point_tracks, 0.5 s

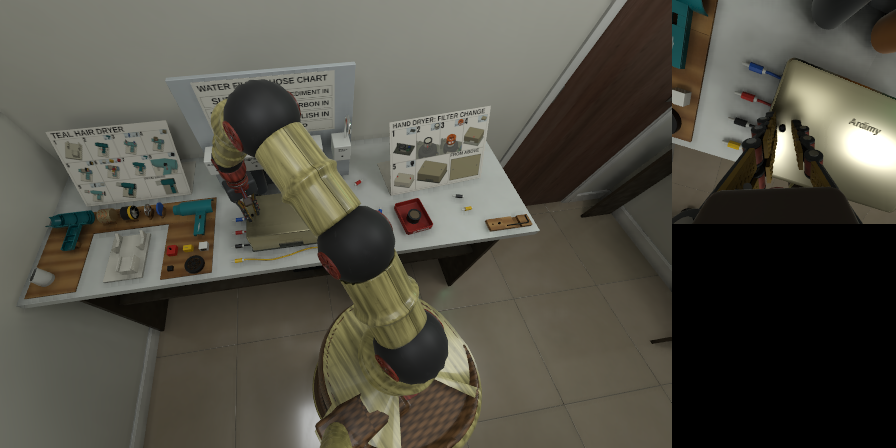R -301 -41 1030, -1 51 86, 85 -45 27, 20. Head -32 59. Camera 993, 0 -51 -86
0: (241.9, 191.3, 0.927)
1: (245.7, 214.0, 1.025)
2: (256.1, 209.2, 1.036)
head: (-0.551, 1.028)

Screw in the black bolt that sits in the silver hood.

0: (241.8, 191.0, 0.928)
1: (250.6, 216.1, 1.021)
2: (251.2, 206.8, 1.042)
